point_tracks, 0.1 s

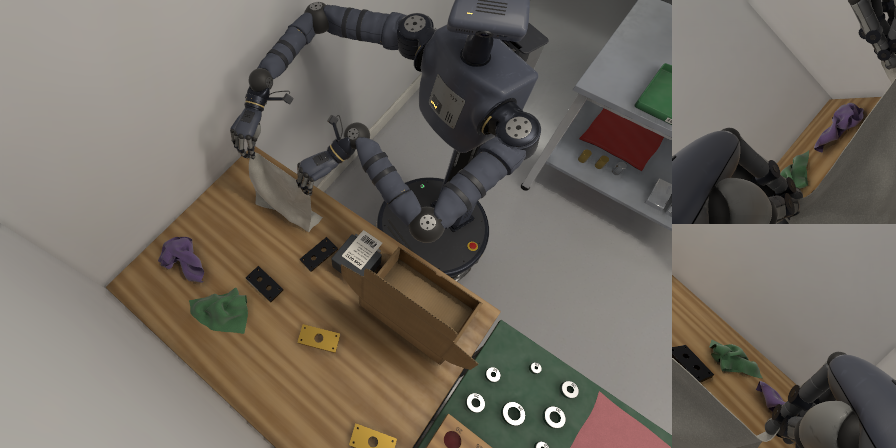R -263 -217 1399, -6 76 65, -37 59 -72, 0, tips 11 53 122, 21 49 125, 1 51 126, -12 47 122, -27 49 110. L -95 -116 1339, -29 62 73, 85 -18 49, 0, tips 16 -49 124, 22 -55 127, 5 -43 123, -13 -47 122, -27 -49 109. Base. Camera 1386, -5 -44 -89
0: (248.2, 118.3, 1.321)
1: (252.3, 151.7, 1.406)
2: (249.0, 154.8, 1.392)
3: (0.011, 0.053, 0.122)
4: (0.021, 0.049, 0.125)
5: (0.001, 0.051, 0.126)
6: (-0.012, 0.047, 0.122)
7: (-0.027, 0.049, 0.110)
10: (313.6, 154.7, 1.251)
11: (306.2, 183.6, 1.344)
12: (300.2, 184.5, 1.334)
13: (0.016, -0.049, 0.124)
14: (0.022, -0.055, 0.127)
15: (0.005, -0.043, 0.123)
16: (-0.013, -0.047, 0.122)
17: (-0.027, -0.049, 0.109)
base: (0.000, 0.000, 0.000)

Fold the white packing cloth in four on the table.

0: (250.1, 108.2, 1.305)
1: (253.8, 143.1, 1.389)
2: (250.6, 146.0, 1.374)
3: (0.018, 0.076, 0.110)
4: (0.019, 0.032, 0.117)
5: (0.005, 0.041, 0.121)
10: (316.1, 145.1, 1.236)
11: (308.4, 175.3, 1.327)
12: (302.3, 176.0, 1.318)
13: (0.019, -0.075, 0.110)
14: (0.019, -0.032, 0.117)
15: (0.005, -0.039, 0.121)
